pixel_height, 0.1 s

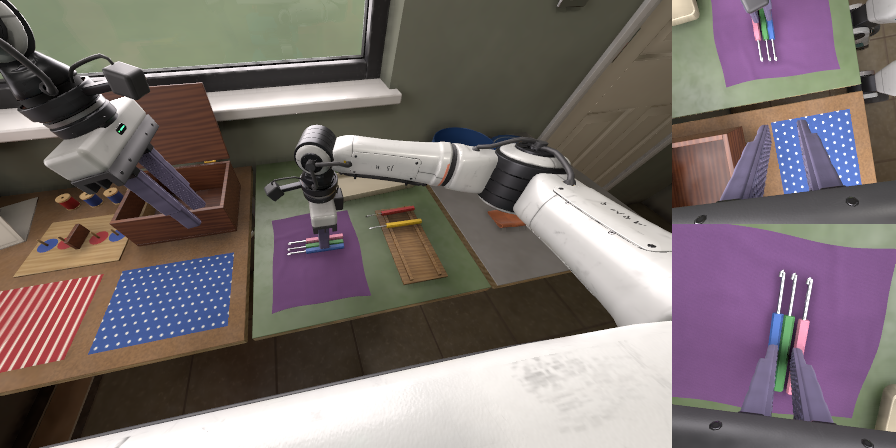R -31 471 317, 0 100 0, -17 0 99, 16. L -251 295 258, 20 98 4, 17 1 -99, 32. Base. Head -10 52. Camera 497, 0 79 62, 100 0 0

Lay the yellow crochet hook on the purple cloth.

R323238033500500500511 L192210202 E500500
